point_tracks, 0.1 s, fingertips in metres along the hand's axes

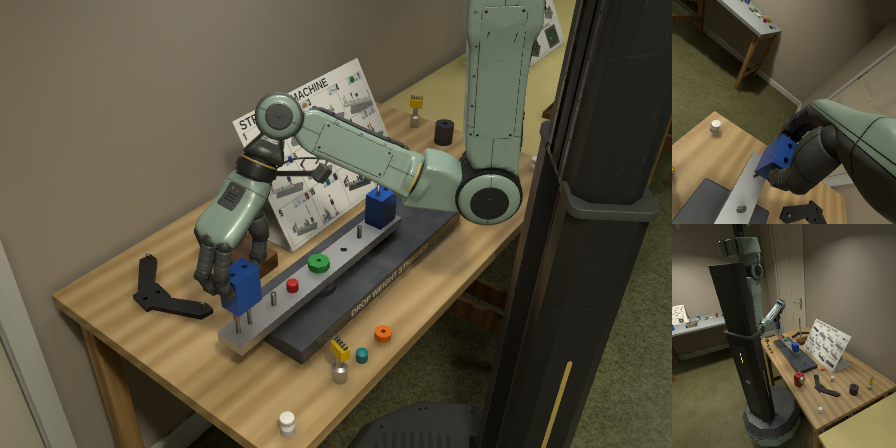R -153 84 1060, -1 80 60, -63 46 -63, 48, tips 19 23 148, 30 89 150, 8 89 150, -13 52 67. Base. Camera 895, 1 -81 -59
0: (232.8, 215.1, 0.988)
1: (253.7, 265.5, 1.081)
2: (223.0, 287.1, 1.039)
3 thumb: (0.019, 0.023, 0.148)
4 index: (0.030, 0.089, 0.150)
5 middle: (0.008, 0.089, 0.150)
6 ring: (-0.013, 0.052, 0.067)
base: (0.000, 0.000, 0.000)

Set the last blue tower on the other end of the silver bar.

0: (233.0, 216.8, 0.989)
1: (250.5, 269.2, 1.078)
2: (226.7, 286.1, 1.045)
3 thumb: (0.020, 0.055, 0.140)
4 index: (0.029, 0.072, 0.147)
5 middle: (0.007, 0.073, 0.145)
